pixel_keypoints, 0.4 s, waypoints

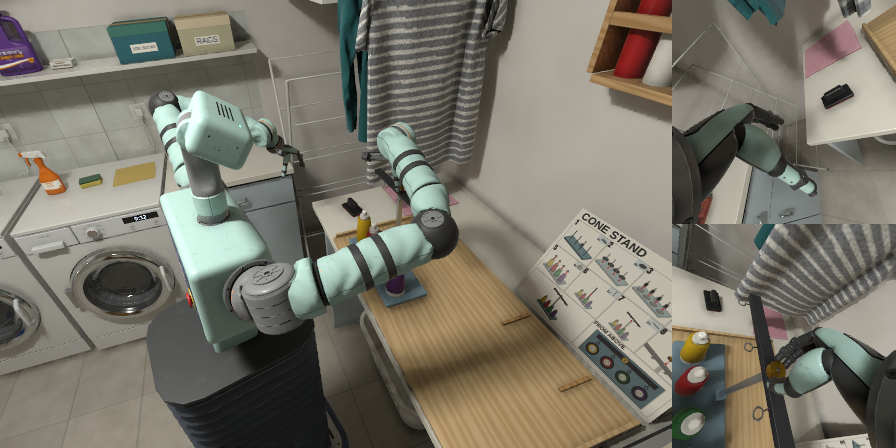R 183 -111 1032, 6 80 60, 43 -56 70, 23, tips 13 22 105, 20 57 106, 5 57 105. L -157 -198 1331, 6 80 60, -63 49 -60, 81, tips 13 10 103, 18 -89 104, 3 -90 105. Base. Camera 861, -6 -80 -60

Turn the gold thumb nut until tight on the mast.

R565382500567448494560434506t500495500i500506500m500504500 L452372500t500500500 B500500500
